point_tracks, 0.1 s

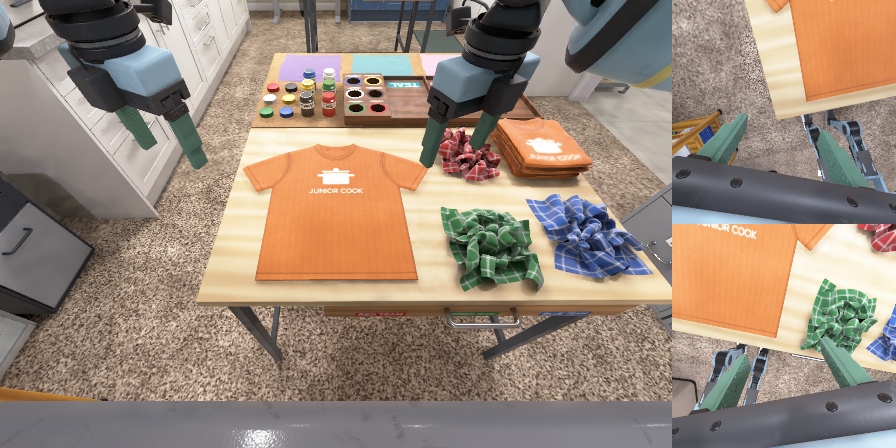R 172 -111 396, 0 60 80, 90 -35 26, 83. L -223 -103 365, -1 60 80, 90 35 -26, 83. Base. Head 0 53. Camera 1269, 0 -60 -80
0: (489.5, 58.3, 0.301)
1: (424.0, 157.6, 0.383)
2: (479.4, 138.1, 0.410)
10: (111.7, 47.5, 0.270)
11: (199.1, 158.0, 0.352)
12: (142.2, 136.9, 0.379)
base: (0.000, 0.000, 0.000)
head: (0.000, 0.922)

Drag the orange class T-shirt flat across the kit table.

0: (477.5, 85.9, 0.313)
1: (421.5, 179.0, 0.392)
2: (465.0, 154.1, 0.426)
10: (142.2, 79.3, 0.290)
11: (212.9, 179.6, 0.368)
12: (169.7, 153.4, 0.402)
